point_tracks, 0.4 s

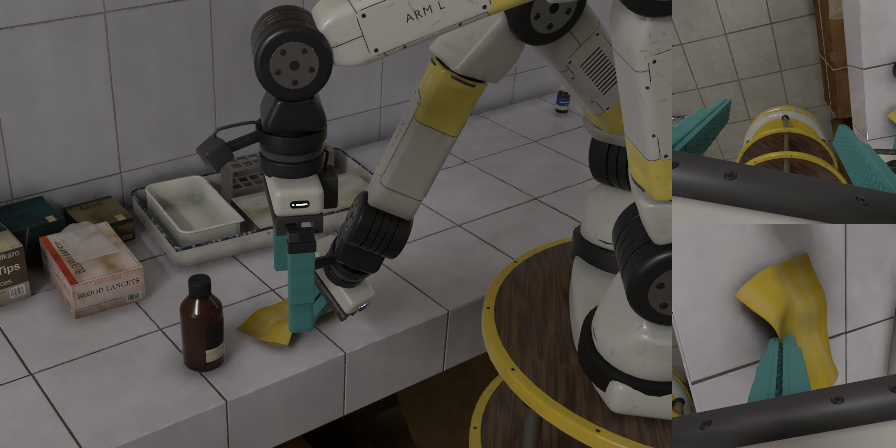R -44 138 1449, -38 52 76, -57 -78 26, 2. L -46 68 1019, -1 88 48, -18 -47 86, 110. Camera 841, 2 -88 -48
0: (336.0, 276.0, 1.358)
1: (310.3, 320.1, 1.446)
2: (302.0, 308.2, 1.452)
10: (290.8, 186.4, 0.961)
11: (283.8, 256.4, 1.075)
12: (300.6, 321.5, 0.963)

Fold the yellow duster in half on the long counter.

0: (341.0, 281.2, 1.354)
1: (315.6, 326.4, 1.442)
2: (302.8, 307.1, 1.450)
10: (291.0, 186.0, 0.962)
11: (283.9, 256.1, 1.075)
12: (300.7, 321.1, 0.963)
